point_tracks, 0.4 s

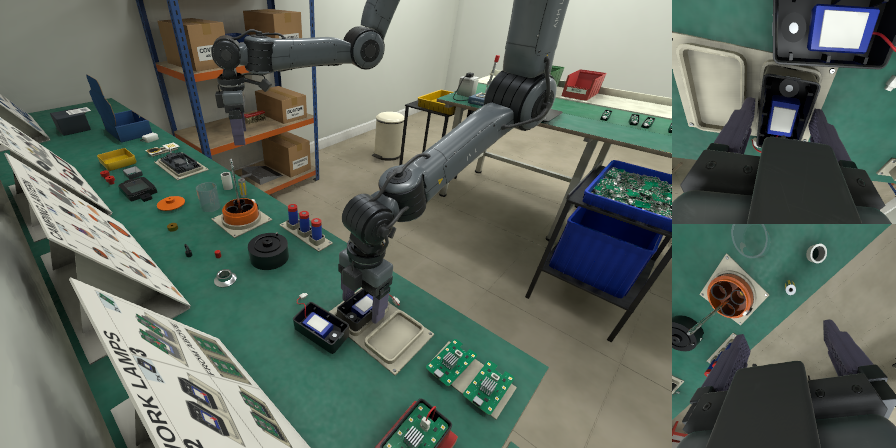R -270 -254 998, 0 82 57, -18 -56 81, 94. L 55 162 718, 0 81 58, -70 -41 58, 69. Base. Camera 575, 0 -82 -57
0: (232.0, 88.4, 0.930)
1: (238.4, 140.3, 0.953)
2: (239.8, 125.7, 1.044)
10: (364.7, 257.9, 0.648)
11: (346.1, 291.3, 0.744)
12: (379.2, 315.4, 0.692)
base: (0.000, 0.000, 0.000)

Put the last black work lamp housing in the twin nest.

0: (232.0, 88.4, 0.930)
1: (238.3, 140.3, 0.953)
2: (239.8, 125.7, 1.044)
10: (364.8, 252.2, 0.640)
11: (346.2, 287.0, 0.734)
12: (379.2, 310.3, 0.684)
